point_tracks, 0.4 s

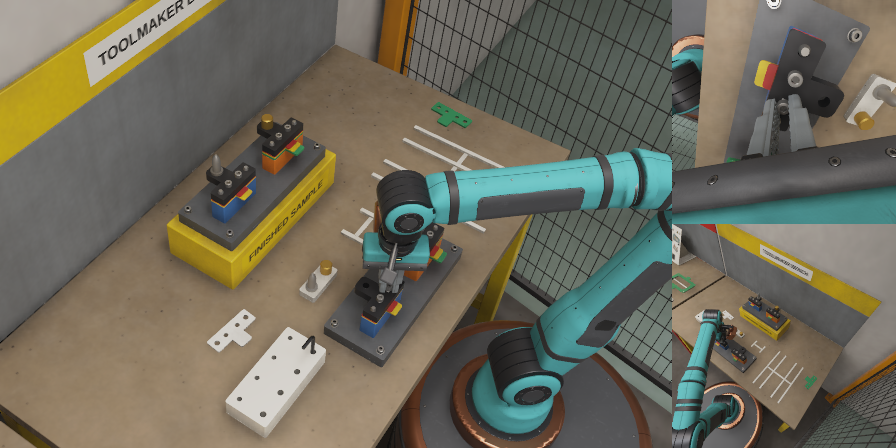R 96 110 1482, -7 65 76, -100 -4 -5, 12. Camera 1292, 7 -65 -76
0: (396.0, 242.0, 1.391)
1: (396.6, 284.0, 1.483)
2: (379.2, 283.3, 1.481)

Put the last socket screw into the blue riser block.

0: (396.4, 242.8, 1.391)
1: (392.0, 287.7, 1.478)
2: (384.3, 280.8, 1.486)
